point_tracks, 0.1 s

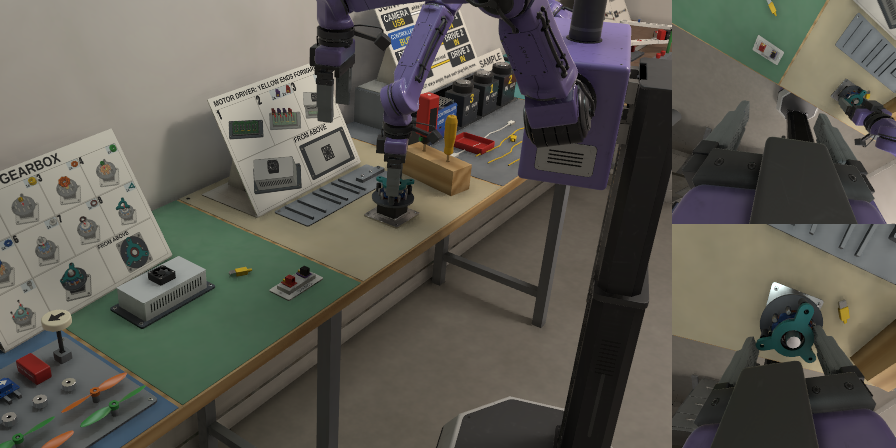R 138 -97 1857, -2 88 48, 15 -47 87, 80. L -3 -225 1500, -2 88 48, 32 -45 83, 94. Base. Camera 895, 2 -88 -48
0: (396.3, 134.7, 1.800)
1: (391.3, 191.1, 1.814)
2: (395.1, 173.2, 1.901)
10: (334.6, 43.5, 1.442)
11: (342.6, 96.1, 1.547)
12: (323.4, 115.3, 1.452)
base: (0.000, 0.000, 0.000)

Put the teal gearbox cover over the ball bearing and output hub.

0: (396.1, 136.8, 1.802)
1: (391.3, 192.1, 1.821)
2: (394.7, 176.0, 1.899)
